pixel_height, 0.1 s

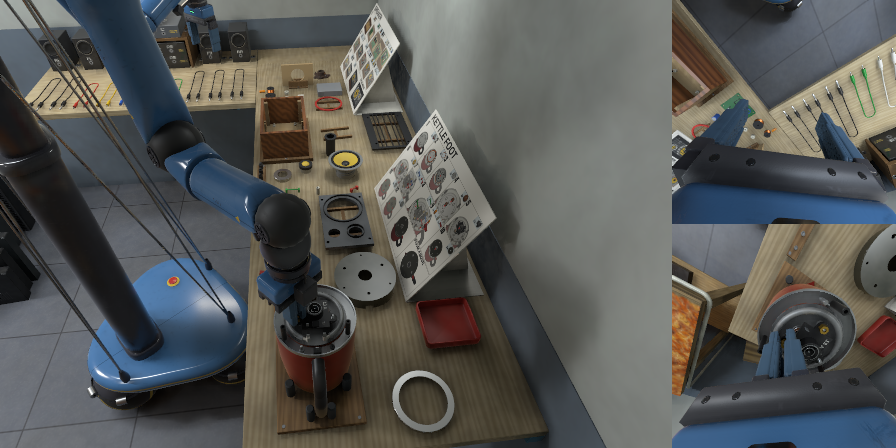R -73 624 409, 0 100 -1, 68 1 74, 9. L -440 570 1437, 0 100 0, -80 0 60, 94. Base. Camera 841, 0 70 71, 100 0 0

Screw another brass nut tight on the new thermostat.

R295311217500541499514 L205043271 B500500500
